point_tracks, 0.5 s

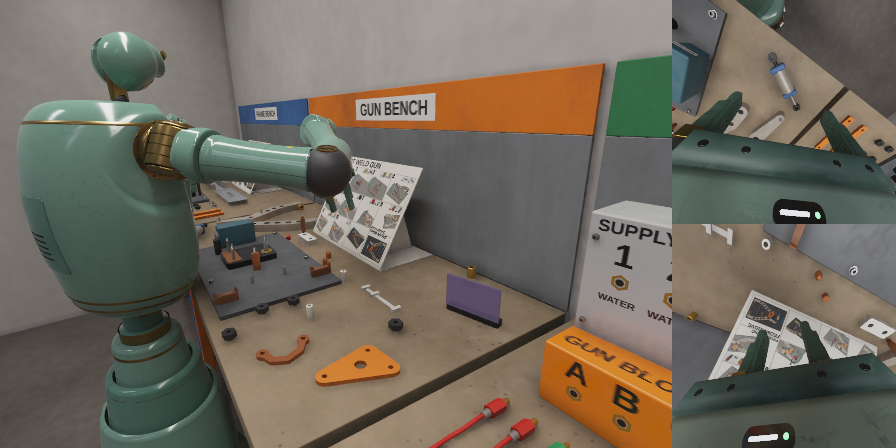R 16 -48 1006, 30 88 38, -88 9 47, 44. L -542 -132 1326, 6 95 30, -75 -16 64, 110. Base. Camera 1287, -6 -95 -30
0: (327.6, 164.1, 0.961)
1: (351.6, 203.9, 0.991)
2: (330.6, 206.7, 1.021)
10: (177.7, 152.4, 1.290)
11: (175.4, 184.6, 1.368)
12: (193.1, 187.9, 1.285)
base: (0.000, 0.000, 0.000)

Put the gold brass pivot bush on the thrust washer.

0: (371.2, 167.1, 0.913)
1: (397.4, 208.1, 0.938)
2: (377.5, 208.5, 0.984)
10: (177.8, 152.5, 1.290)
11: (175.5, 184.5, 1.368)
12: (193.2, 187.9, 1.285)
